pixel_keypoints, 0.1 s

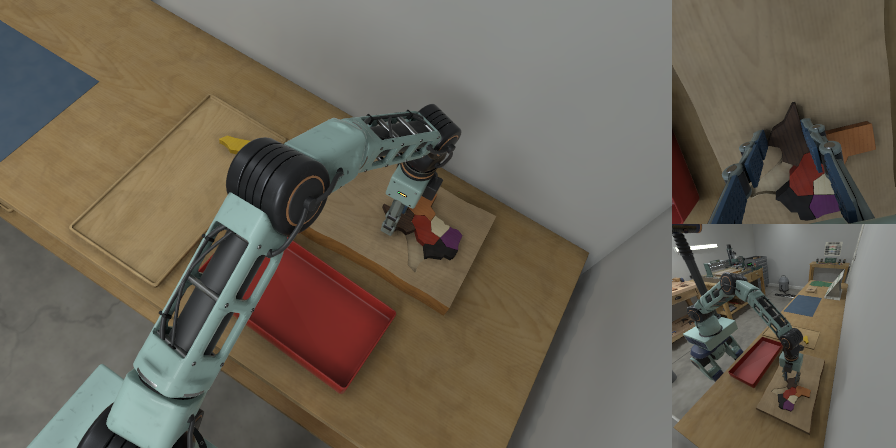R 122 -16 1126, -12 47 87, 49 -74 47, 47. Base. Camera 1015, 12 -47 -87

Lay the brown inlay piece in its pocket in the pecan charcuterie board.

R572441502552503504564472500 B500500500
